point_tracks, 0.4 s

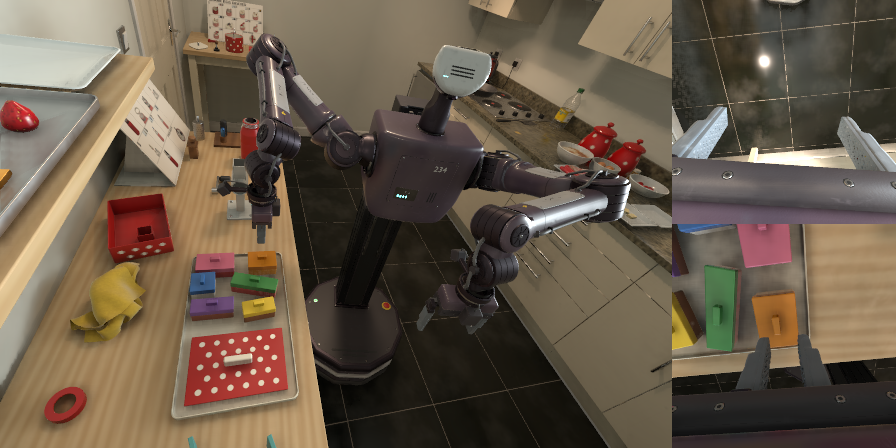R -201 28 844, -17 73 66, -19 -68 71, 26. L 250 231 712, -17 73 66, 99 11 13, 110. Base. Camera 739, 17 -73 -66
0: (260.7, 198.3, 0.764)
1: (260.3, 239.6, 0.827)
2: (259.9, 227.4, 0.860)
10: (469.2, 293.8, 0.633)
11: (472.1, 326.7, 0.721)
12: (418.1, 322.8, 0.704)
base: (0.000, 0.000, 0.000)

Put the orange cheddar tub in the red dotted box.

0: (261.5, 215.0, 0.786)
1: (261.2, 254.0, 0.849)
2: (260.5, 241.6, 0.882)
10: (469.2, 294.0, 0.633)
11: (472.0, 326.9, 0.721)
12: (418.1, 323.0, 0.704)
